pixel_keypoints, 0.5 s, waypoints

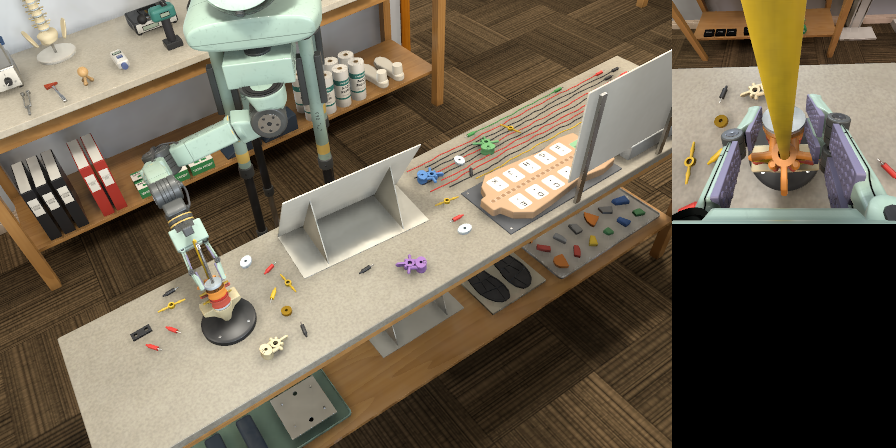R -313 136 1460, 47 88 -4, -86 44 -27, 44. Base. Camera 2039, -11 -69 -71

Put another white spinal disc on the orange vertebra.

R353517502388571503361591500
